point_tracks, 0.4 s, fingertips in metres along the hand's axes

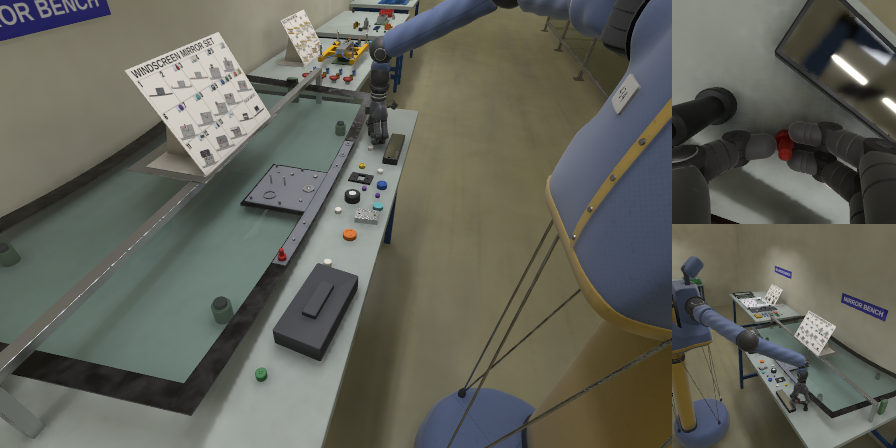R 162 -347 1526, -1 78 63, 28 61 -74, 10, tips 0 -19 158, 15 14 160, -15 14 160. Base. Camera 701, 0 -78 -63
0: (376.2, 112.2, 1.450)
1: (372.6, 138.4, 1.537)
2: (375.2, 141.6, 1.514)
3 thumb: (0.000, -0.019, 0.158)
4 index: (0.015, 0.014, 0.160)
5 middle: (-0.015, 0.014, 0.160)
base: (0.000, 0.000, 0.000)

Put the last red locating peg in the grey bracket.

0: (376.3, 111.0, 1.447)
1: (373.2, 137.9, 1.530)
2: (374.9, 140.0, 1.515)
3 thumb: (0.000, -0.015, 0.157)
4 index: (0.015, 0.010, 0.159)
5 middle: (-0.015, 0.011, 0.159)
